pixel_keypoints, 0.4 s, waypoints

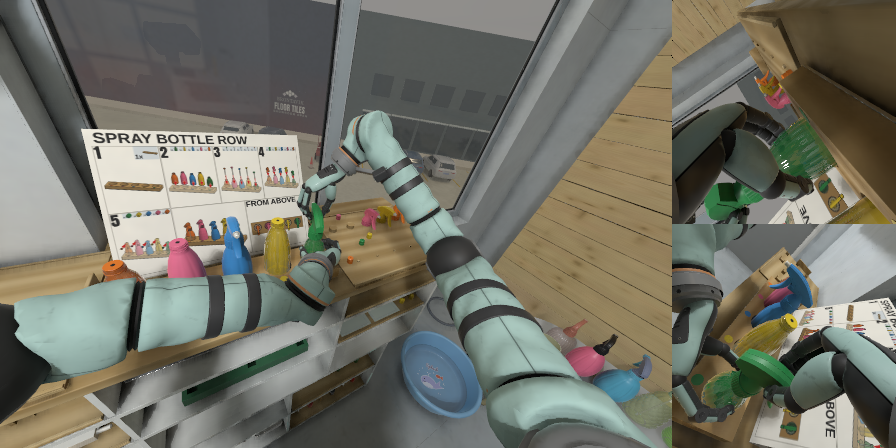R -45 -22 502, -15 82 56, -94 6 -34, 13, tips 13 26 104, 17 52 105, 4 51 105. L -51 55 537, -50 -28 82, -87 15 -47, 43, tips 12 -9 105, 17 -68 105, 4 -62 105. Base. Head -31 19. Camera 416, 15 -82 -55

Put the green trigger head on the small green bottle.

R486409506485487495476485515t501514496i500491497m500493497 L504566501469536507487530494t502482498i500511499m500506499 B500500500
